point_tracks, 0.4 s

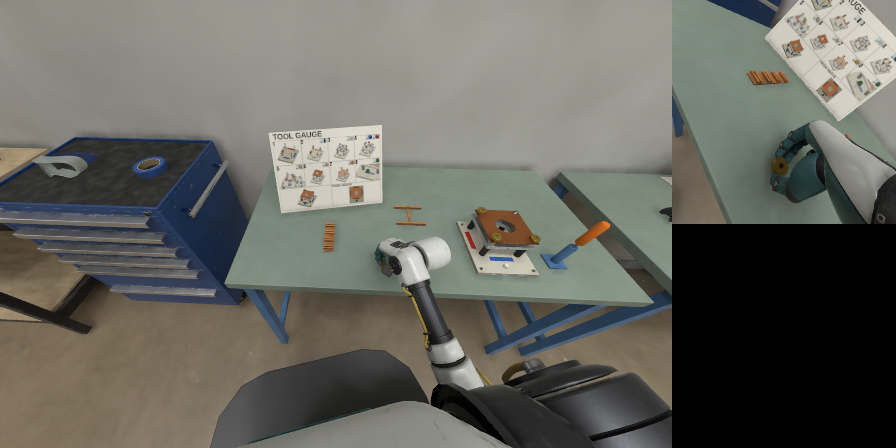R 159 133 731, -1 66 75, -44 -68 59, 23, tips 15 26 124, 24 64 125, 6 64 125, -10 40 66, -21 39 60. Base. Head -12 48. Camera 1503, 0 -66 -75
0: (391.0, 242.0, 0.640)
1: (387.7, 269.1, 0.718)
2: (380.2, 258.8, 0.743)
3: (0.015, 0.026, 0.124)
4: (0.024, 0.064, 0.125)
5: (0.006, 0.064, 0.125)
6: (-0.010, 0.040, 0.066)
7: (-0.021, 0.039, 0.060)
base: (0.000, 0.000, 0.000)
head: (-0.210, 0.838)

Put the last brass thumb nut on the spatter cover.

0: (390.9, 242.0, 0.640)
1: (386.0, 266.9, 0.723)
2: (381.6, 260.9, 0.738)
3: (0.017, 0.046, 0.118)
4: (0.022, 0.055, 0.122)
5: (0.006, 0.055, 0.121)
6: (-0.010, 0.040, 0.063)
7: (-0.020, 0.039, 0.057)
base: (0.000, 0.000, 0.001)
